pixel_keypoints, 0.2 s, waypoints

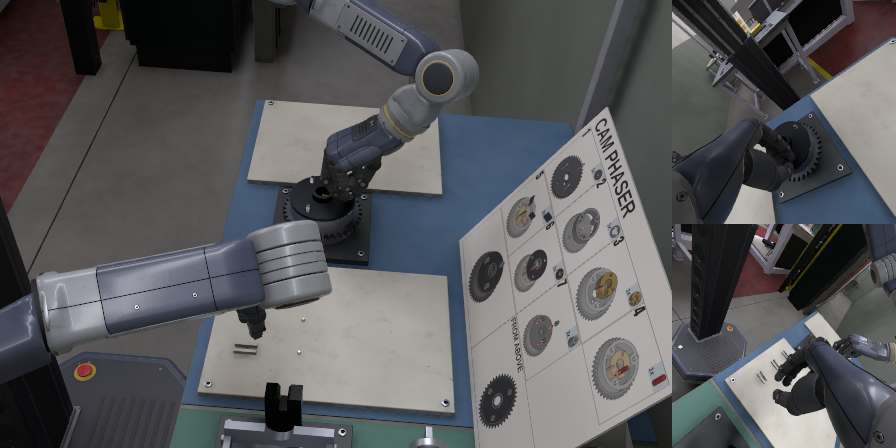R -96 112 877, -4 72 69, -28 -67 69, 10, tips 15 35 125, 23 59 125, 6 60 125, -10 40 66, -21 39 60. L 21 -52 1116, -4 72 69, 100 2 4, 0, tips 15 -38 123, 23 -53 125, 5 -54 125, -10 -43 56, -22 -42 51. Base. Camera 802, 4 -72 -69

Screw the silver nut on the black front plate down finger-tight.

R413534500420658498414625502t500501500i500500500m500500500r500500500l500500500 L518347498517449496507444500t500493498i499504499m500504499r500500500l501500501 B500500500
